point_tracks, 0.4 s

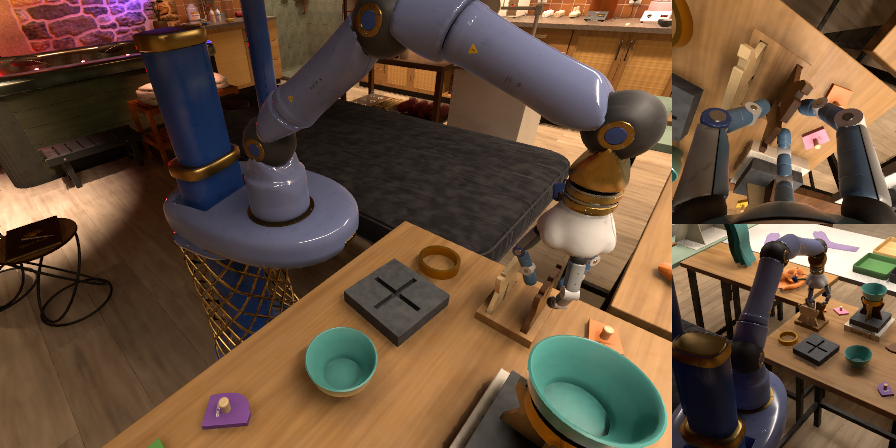R 327 95 534, 5 81 59, 71 38 -59, 38, tips 0 -27 147, 23 14 147, -23 13 147. Base. Camera 488, -5 -81 -59
0: (577.8, 221.2, 0.463)
1: (529.8, 276.2, 0.551)
2: (570.6, 294.6, 0.517)
3: (0.000, -0.027, 0.147)
4: (0.023, 0.014, 0.147)
5: (-0.023, 0.013, 0.147)
base: (0.000, 0.000, 0.000)

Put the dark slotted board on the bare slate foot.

0: (577.8, 221.1, 0.463)
1: (535.5, 278.6, 0.545)
2: (564.4, 291.7, 0.521)
3: (0.000, -0.018, 0.147)
4: (0.015, 0.009, 0.147)
5: (-0.015, 0.009, 0.147)
